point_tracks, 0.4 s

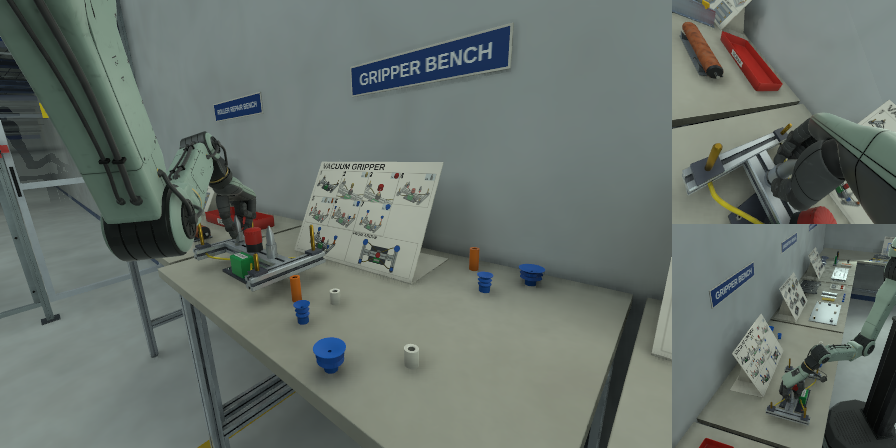R -278 19 931, 6 96 26, 31 -26 91, 17, tips 18 36 148, 31 72 149, 7 72 149, -13 52 67. Base. Camera 1193, -7 -96 -26
0: (231.0, 187.6, 0.899)
1: (233.1, 231.4, 0.914)
2: (240.7, 227.8, 0.947)
3: (0.018, 0.036, 0.148)
4: (0.031, 0.072, 0.149)
5: (0.007, 0.072, 0.149)
6: (-0.013, 0.052, 0.067)
base: (0.000, 0.000, 0.000)

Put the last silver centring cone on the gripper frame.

0: (231.1, 187.9, 0.901)
1: (233.8, 230.7, 0.925)
2: (241.1, 228.9, 0.939)
3: (0.022, 0.060, 0.141)
4: (0.029, 0.062, 0.145)
5: (0.007, 0.064, 0.145)
